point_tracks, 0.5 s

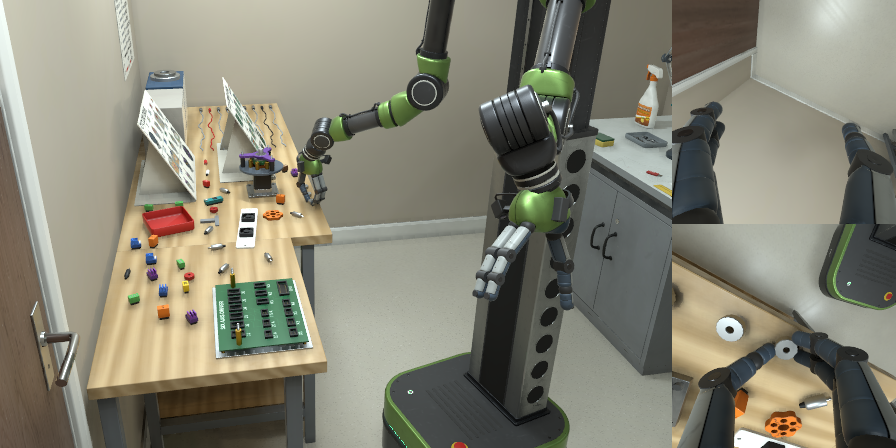R -78 -79 2093, 4 92 39, 72 24 -65, 17, tips 0 -17 145, 12 17 146, -12 17 146. L 260 95 893, -16 99 -3, 87 15 47, 126, tips 0 75 145, 12 -74 147, -12 -74 147. Base. Camera 1654, 1 -90 -43
0: (308.5, 161.8, 2.047)
1: (306.5, 196.7, 2.105)
2: (314.7, 199.3, 2.081)
3: (0.000, -0.017, 0.145)
4: (0.012, 0.017, 0.146)
5: (-0.012, 0.017, 0.146)
10: (540.3, 205.6, 0.896)
11: (565.4, 298.4, 0.927)
12: (485.9, 287.2, 0.859)
13: (0.000, 0.075, 0.145)
14: (0.012, -0.074, 0.147)
15: (-0.012, -0.074, 0.147)
base: (0.000, 0.000, 0.000)

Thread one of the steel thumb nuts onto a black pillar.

0: (308.6, 158.9, 2.043)
1: (308.1, 194.5, 2.096)
2: (313.1, 196.1, 2.082)
3: (0.000, -0.010, 0.142)
4: (0.012, 0.012, 0.145)
5: (-0.012, 0.010, 0.144)
10: (540.4, 205.7, 0.896)
11: (565.6, 298.5, 0.926)
12: (486.0, 287.2, 0.859)
